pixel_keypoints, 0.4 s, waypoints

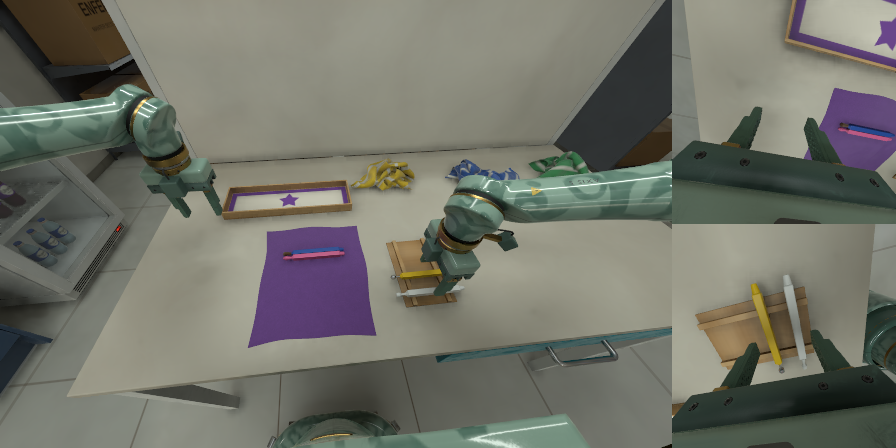R 213 109 499, 0 66 75, 10 74 -66, 72. L -306 -32 518, 0 66 75, 100 -7 7, 60. Base. Head -6 49. Camera 1308, 0 -66 -75

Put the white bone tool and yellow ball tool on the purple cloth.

R610540560585558547598612554 L338411500 B500500500
